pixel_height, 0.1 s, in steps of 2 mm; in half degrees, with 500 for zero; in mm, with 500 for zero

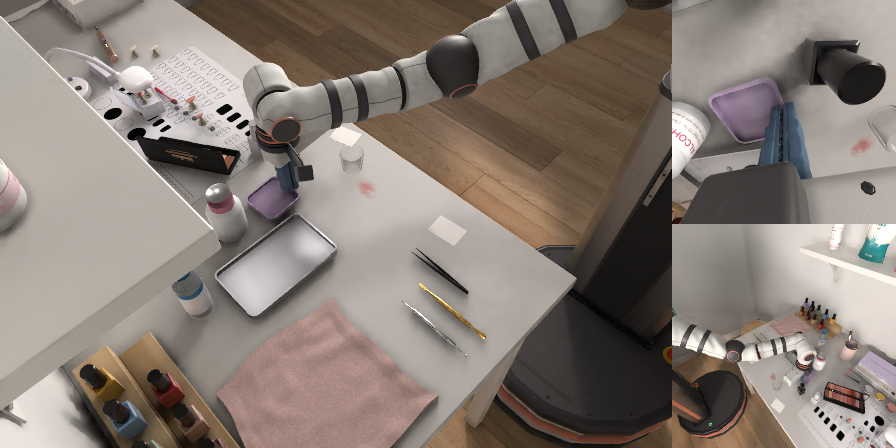R -133 718 618, 0 100 0, 68 0 73, 2. Camera 1477, -5 81 59, 100 7 0

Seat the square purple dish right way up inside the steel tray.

R288180385500500500498
